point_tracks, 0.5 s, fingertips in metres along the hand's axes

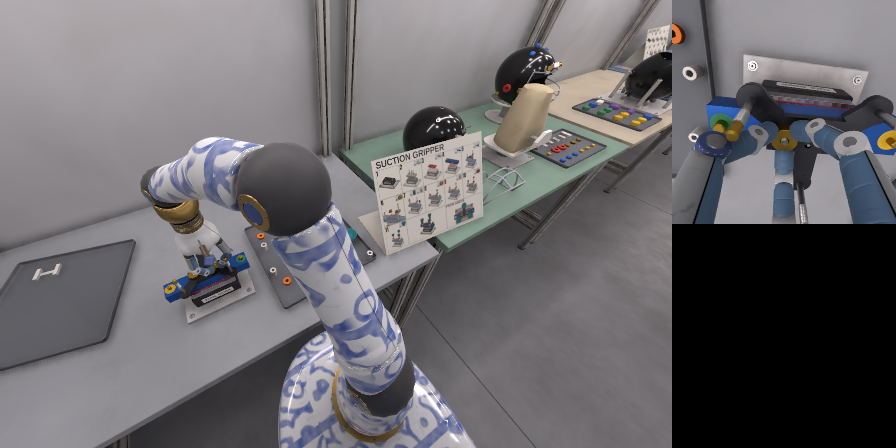R -311 103 640, 0 68 73, -99 9 -9, 15, tips 0 -15 147, 13 7 147, -14 8 146. Base. Head -30 47. Camera 657, 0 -68 -73
0: (194.3, 232.4, 0.552)
1: (220.4, 262.5, 0.641)
2: (206.3, 263.9, 0.638)
3 thumb: (0.000, -0.015, 0.147)
4 index: (0.013, 0.007, 0.147)
5 middle: (-0.014, 0.008, 0.146)
base: (0.000, 0.000, 0.000)
head: (-0.524, 0.819)

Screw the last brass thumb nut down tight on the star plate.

0: (194.2, 232.4, 0.552)
1: (223.8, 262.1, 0.642)
2: (202.9, 264.3, 0.637)
3 thumb: (0.000, -0.023, 0.147)
4 index: (0.020, 0.011, 0.147)
5 middle: (-0.020, 0.012, 0.146)
